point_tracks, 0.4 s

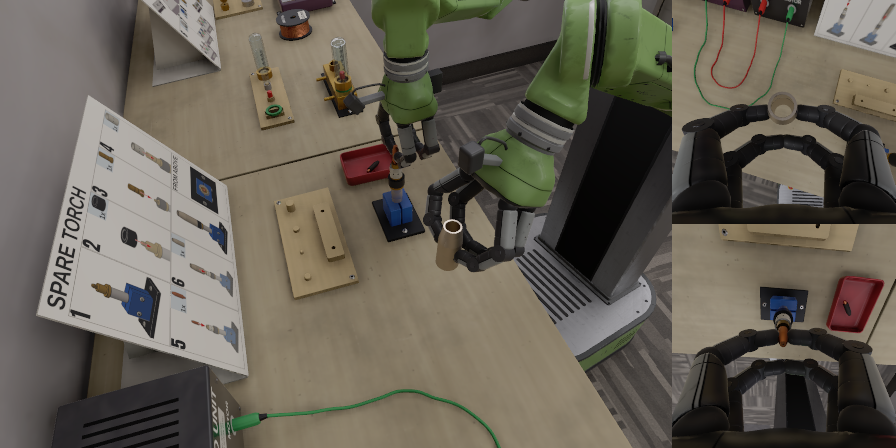R 113 -112 736, 12 64 75, -33 -69 64, 5, tips 19 -11 130, 18 10 131, -18 6 129, -18 -6 129. L 141 32 541, -38 78 49, -48 -62 62, 20, tips 19 17 131, 18 -20 131, -18 -5 131, -18 5 131. Base. Camera 640, -12 -65 -75
0: (405.1, 88.7, 0.646)
1: (409.0, 158.1, 0.728)
2: (402.4, 148.8, 0.744)
3: (0.019, -0.011, 0.130)
4: (0.018, 0.010, 0.131)
5: (-0.018, 0.006, 0.129)
6: (-0.018, -0.006, 0.129)
10: (512.9, 163.8, 0.482)
11: (444.0, 238.8, 0.554)
12: (466.0, 261.4, 0.529)
13: (0.019, 0.017, 0.131)
14: (0.018, -0.020, 0.131)
15: (-0.018, -0.005, 0.131)
16: (-0.018, 0.005, 0.131)
base: (0.000, 0.000, 0.000)

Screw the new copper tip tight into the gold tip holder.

0: (404.2, 95.5, 0.635)
1: (401.6, 164.5, 0.720)
2: (408.1, 156.8, 0.730)
3: (0.019, -0.003, 0.126)
4: (0.018, -0.003, 0.123)
5: (-0.018, -0.004, 0.123)
6: (-0.018, 0.004, 0.124)
10: (513.0, 163.8, 0.482)
11: (448.0, 243.0, 0.549)
12: (461.8, 257.1, 0.533)
13: (0.019, 0.009, 0.126)
14: (0.020, -0.008, 0.125)
15: (-0.018, 0.007, 0.124)
16: (-0.018, -0.007, 0.124)
